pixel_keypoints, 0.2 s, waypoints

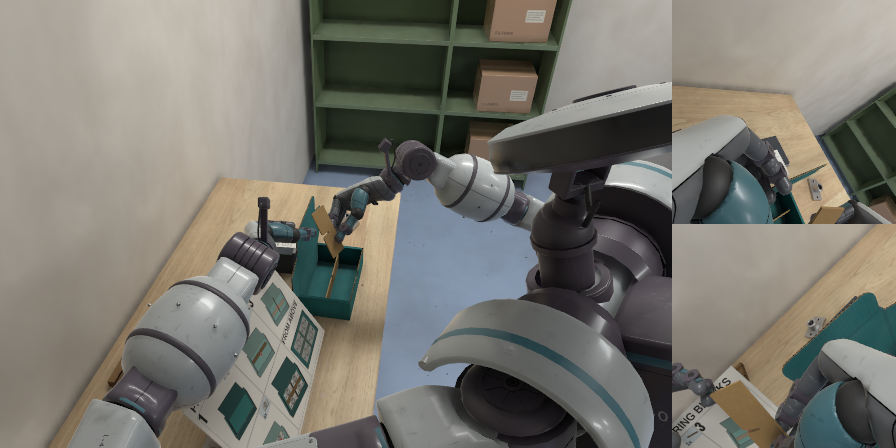R 1 26 1172, -40 83 -38, -69 1 73, 0, tips 21 47 152, 29 64 154, 6 65 154. L -81 16 1084, 68 -8 73, 73 9 -67, 41, tips 21 -27 153, 30 -89 154, 6 -89 154. Base. Camera 1018, -1 -79 -61

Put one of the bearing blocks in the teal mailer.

R514444505504511510498512509t501515495i500489496m500495498 L400516487460521479438514491t500507500i500494500m500494500 B500500500
